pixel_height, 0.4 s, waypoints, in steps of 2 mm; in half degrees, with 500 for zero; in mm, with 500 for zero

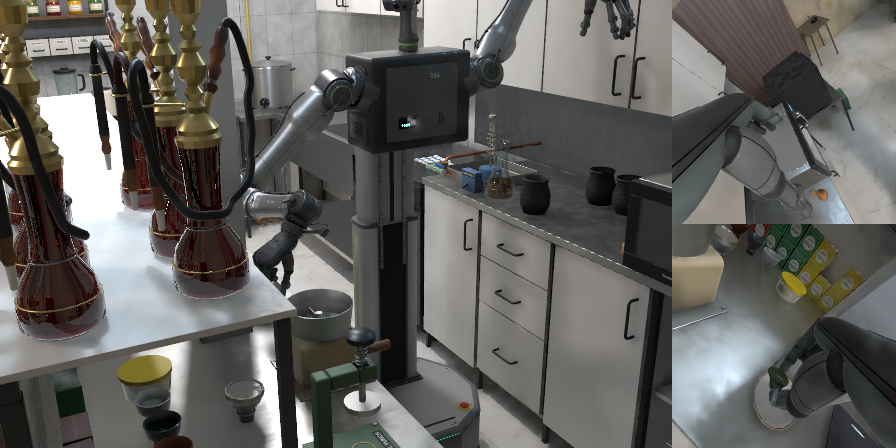R -190 805 1752, -6 100 -2, -74 -6 -67, 16, tips 18 33 148, 18 80 149, 8 52 79, -11 48 70, -25 48 64. L 754 187 2125, 0 100 0, -42 0 91, 114, tips 18 13 147, 25 -124 148, 5 -124 149, -15 -125 145, -33 -123 122. Camera 1775, -1 33 94, 100 3 0

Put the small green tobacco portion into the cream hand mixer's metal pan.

R292273525503467500485t501505499i501494499m500501500r499501499l500500499 L600032794
